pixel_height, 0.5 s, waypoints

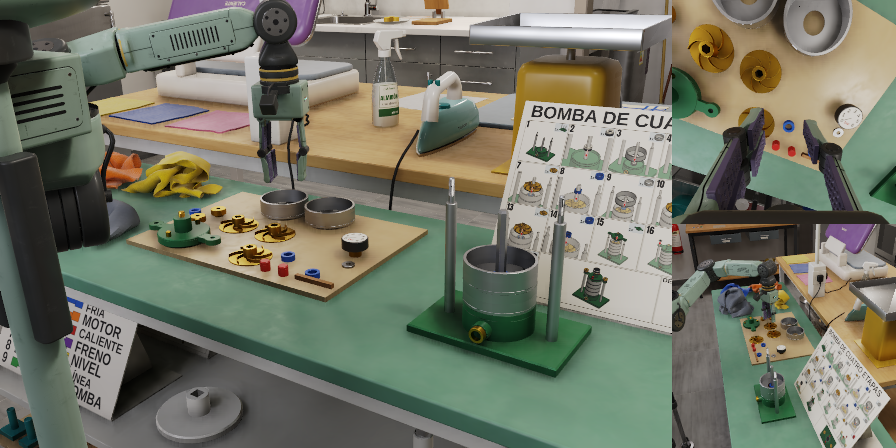R -99 345 1172, 0 100 0, 98 0 -19, 42. Base. Camera 495, -1 36 93, 100 4 0

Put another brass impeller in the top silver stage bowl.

R236191079500517501500
